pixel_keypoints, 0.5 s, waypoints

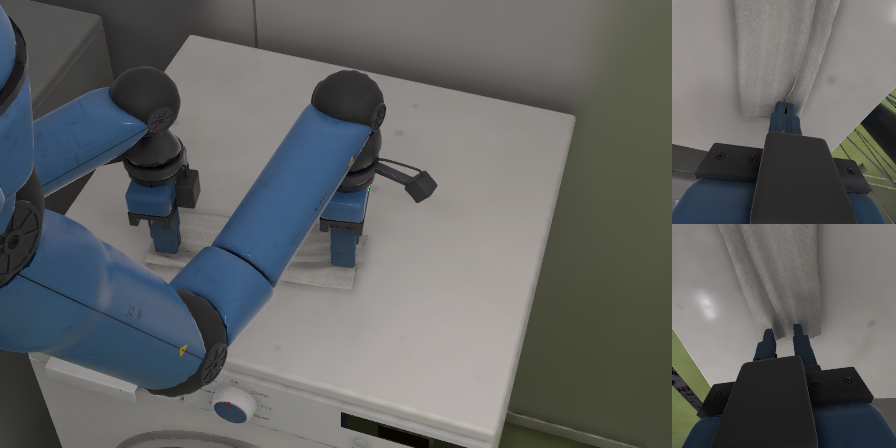R 11 27 1250, -1 68 74, 14 -73 67, 27. L -208 20 1271, -1 68 73, -14 72 -67, 2. Camera 1820, 1 -68 -73

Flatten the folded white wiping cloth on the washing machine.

R510425500506555499511508501 L320419500328534499334511501
